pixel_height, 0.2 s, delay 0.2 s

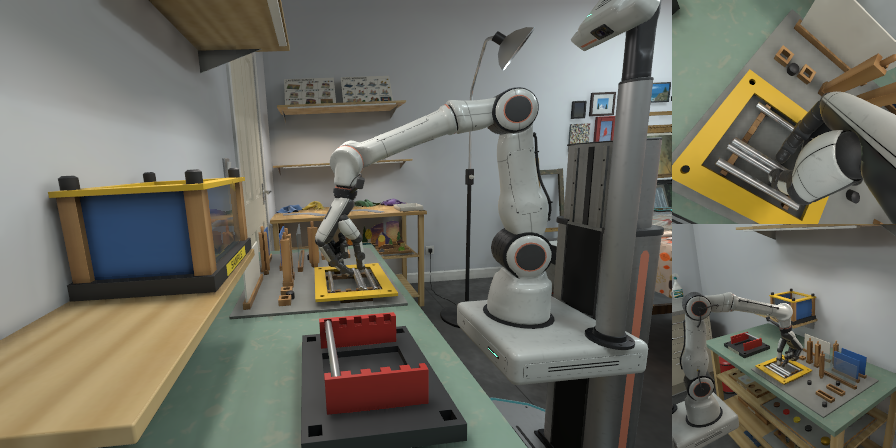R 36 282 881, 46 89 3, -89 46 -6, 1, tips 21 50 176, 23 83 178, 9 62 105, -14 57 94, -30 55 85. Base. Camera 342, -1 18 98, 100 5 0

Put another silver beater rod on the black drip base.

R353268053500500500499t500500500i500499500m500499499r500500500l500500500
